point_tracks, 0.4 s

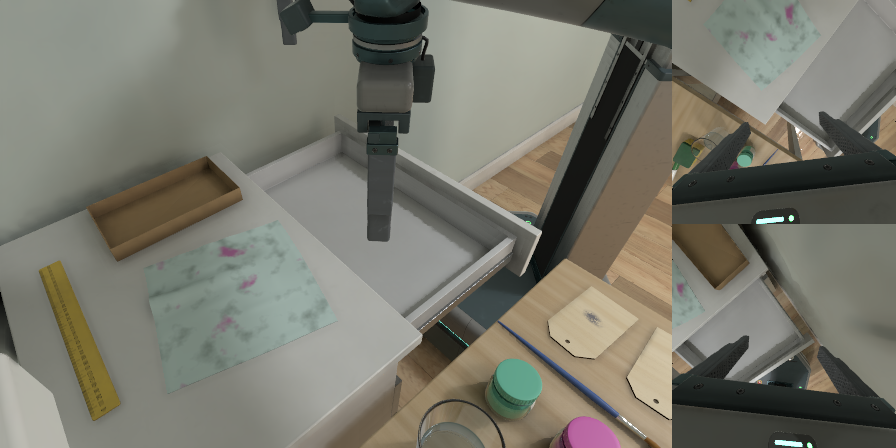R -76 -382 787, 4 72 69, 11 -69 71, 128. L 54 -41 499, 4 72 69, 11 -69 71, 128. Camera 1268, -4 -72 -69
0: (287.7, -51.5, 0.703)
1: (288.0, 37.3, 0.734)
2: (301.6, 10.1, 0.839)
10: (383.5, 96.6, 0.416)
11: (381.1, 153.9, 0.552)
12: (377.5, 232.5, 0.446)

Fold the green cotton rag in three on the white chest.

10: (358.3, 105.7, 0.405)
11: (357.7, 170.8, 0.527)
12: (359.8, 231.3, 0.449)
